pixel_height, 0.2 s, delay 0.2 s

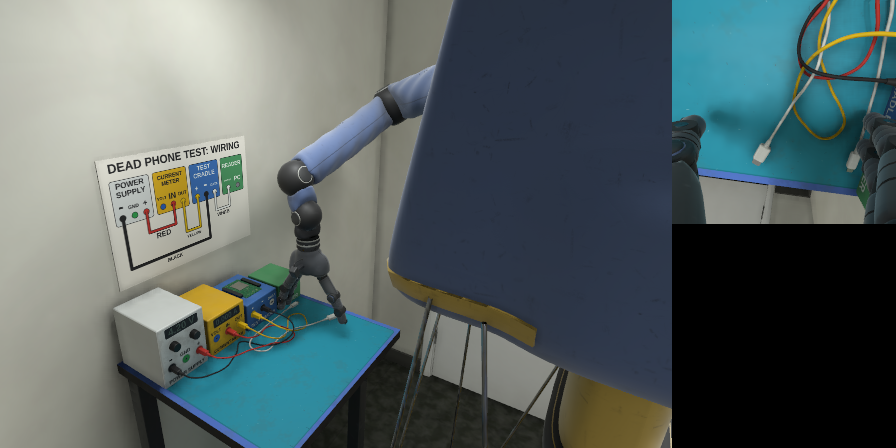R -56 607 959, 4 100 -2, -87 5 49, 152, tips 0 -92 177, 15 91 178, -15 91 178. Camera 660, 0 35 94, 100 -1 0

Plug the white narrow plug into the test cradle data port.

R305312039500500500500t500500501i500500500
